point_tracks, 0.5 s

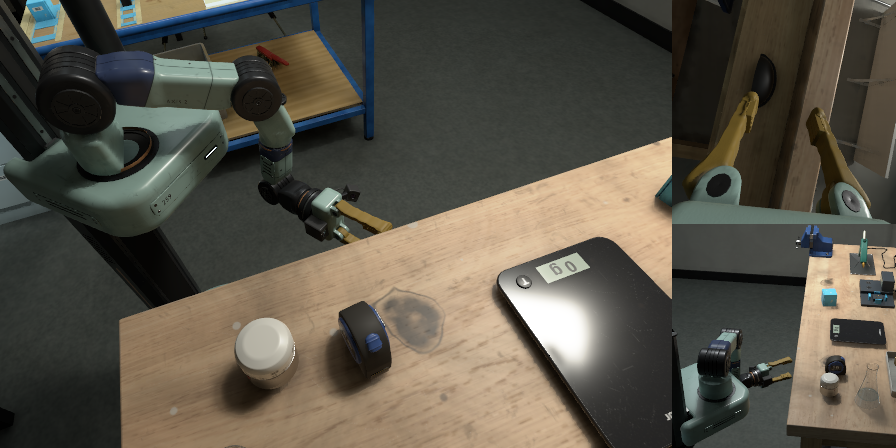R 70 30 663, 79 44 -42, -7 -62 -78, 62. Camera 1347, -7 -62 -78
0: (320.4, 210.0, 0.714)
1: (378.4, 256.2, 0.695)
2: (379.1, 226.3, 0.631)

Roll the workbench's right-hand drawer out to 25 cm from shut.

0: (322.3, 222.4, 0.739)
1: (378.3, 267.3, 0.721)
2: (378.9, 239.6, 0.657)
